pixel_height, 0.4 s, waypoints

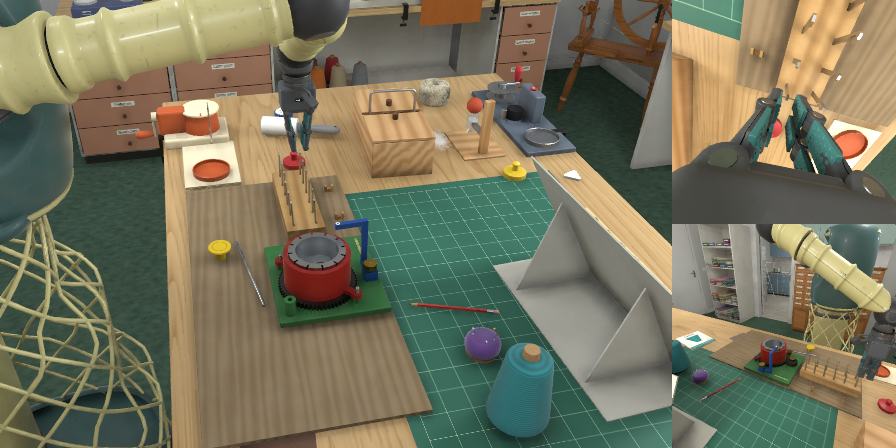R -87 788 1440, 0 100 0, -98 0 -21, 16. Base. Camera 919, 0 58 81, 100 0 0

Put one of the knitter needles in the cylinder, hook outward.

R297149104
